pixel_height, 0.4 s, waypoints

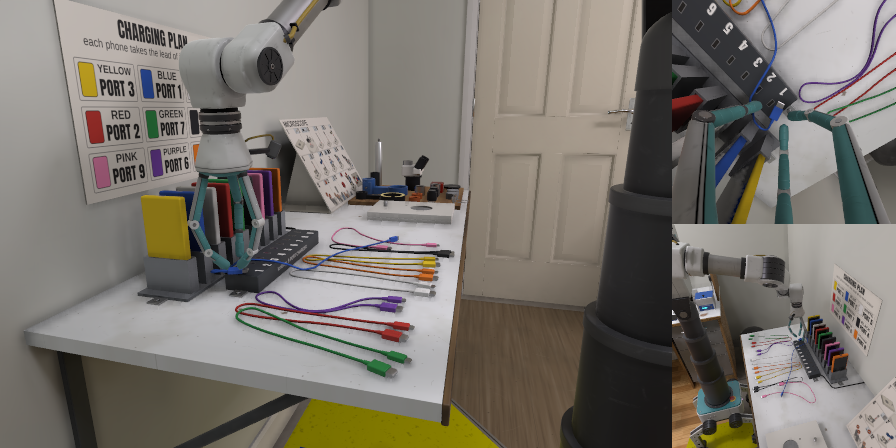R -168 229 667, 0 100 6, 2 6 -100, 35, tips 0 -45 202, 11 6 199, -12 6 199. Base. Camera 286, 0 25 97, 100 2 0

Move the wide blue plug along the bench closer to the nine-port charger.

R232260056501493500499t500501500i500500500m500500500 B500500500
